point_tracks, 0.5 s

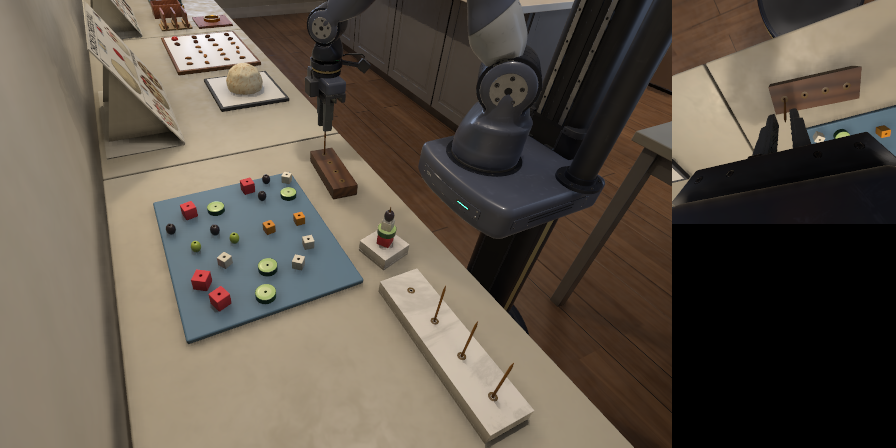R -27 -241 986, -4 75 66, 43 61 -67, 19. Base. Camera 590, 5 -75 -66
0: (325.2, 72.5, 0.906)
1: (320.5, 118.6, 0.999)
2: (327.2, 126.0, 0.973)
base: (0.000, 0.000, 0.000)

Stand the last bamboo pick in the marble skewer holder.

0: (324.0, 89.8, 0.932)
1: (319.4, 133.0, 1.024)
2: (325.9, 140.6, 0.998)
